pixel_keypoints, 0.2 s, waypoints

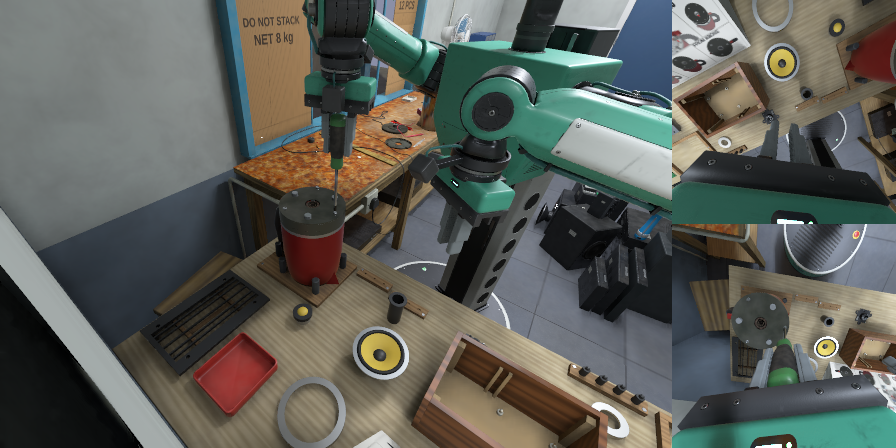R 3 -143 566, -4 79 61, 95 22 -23, 29. L 178 27 476, -4 79 61, -26 -60 76, 15. Base. Camera 602, 4 -79 -61

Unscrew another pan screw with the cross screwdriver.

R505280499498382498505386498 L636422501 B500500500
